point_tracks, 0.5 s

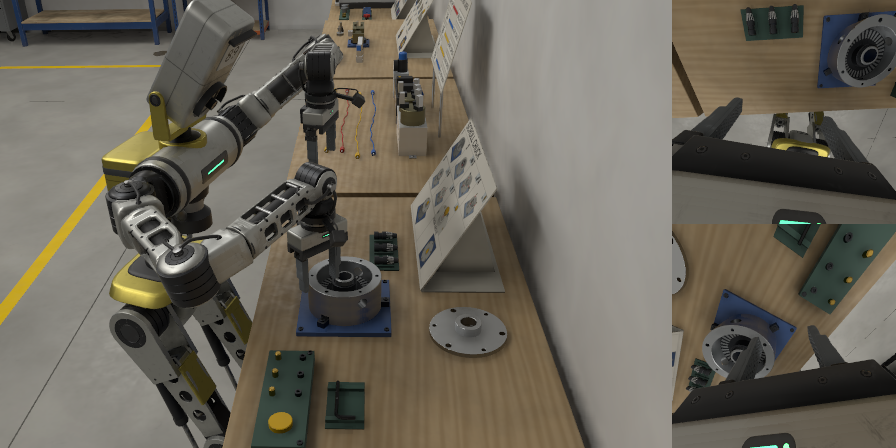R -32 105 1352, 2 87 49, -76 33 -56, 64. L -31 -159 1600, 2 87 48, -32 47 -83, 110. Base. Camera 912, -2 -87 -48
0: (316.3, 223.4, 1.293)
1: (334.9, 269.2, 1.375)
2: (301.3, 285.4, 1.328)
10: (319.8, 104.2, 1.542)
11: (311.8, 165.2, 1.546)
12: (330.6, 143.6, 1.653)
base: (0.000, 0.000, 0.000)

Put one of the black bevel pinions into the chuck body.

0: (316.4, 223.0, 1.295)
1: (335.0, 268.9, 1.376)
2: (301.4, 285.1, 1.329)
10: (319.8, 104.1, 1.542)
11: (311.8, 165.2, 1.546)
12: (330.6, 143.6, 1.654)
base: (0.000, 0.000, -0.141)
